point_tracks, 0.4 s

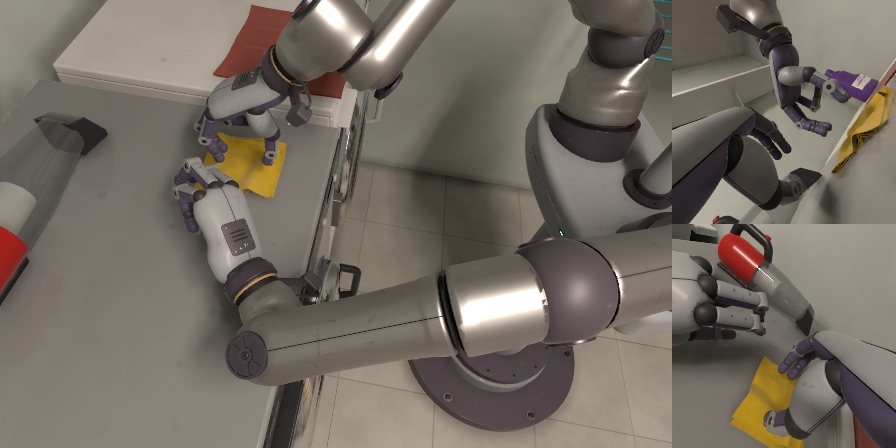R -140 -107 682, -6 56 83, -99 -15 2, 56, tips 17 15 137, 26 87 138, 6 88 138, -11 30 88. L -198 -34 624, -71 -25 66, 2 93 38, 40, tips 17 -23 137, 25 -80 138, 5 -80 138, -11 -31 88. Camera 574, 5 -56 -83
0: (232.6, 89.2, 0.583)
1: (267.0, 156.3, 0.681)
2: (218.0, 149.0, 0.683)
3: (0.017, 0.015, 0.137)
4: (0.026, 0.087, 0.138)
5: (0.006, 0.088, 0.138)
6: (-0.011, 0.030, 0.088)
10: (242.0, 219.6, 0.545)
11: (195.2, 218.7, 0.635)
12: (189.0, 177.4, 0.613)
13: (0.017, -0.023, 0.137)
14: (0.025, -0.080, 0.138)
15: (0.005, -0.080, 0.138)
16: (-0.011, -0.031, 0.088)

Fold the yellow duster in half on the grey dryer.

0: (241.1, 70.0, 0.619)
1: (271.1, 133.0, 0.723)
2: (222.8, 133.0, 0.714)
4: (0.025, 0.087, 0.138)
5: (0.005, 0.087, 0.138)
10: (242.0, 219.3, 0.545)
11: (195.3, 218.5, 0.635)
12: (189.0, 177.1, 0.613)
13: (0.017, -0.022, 0.136)
15: (0.005, -0.080, 0.137)
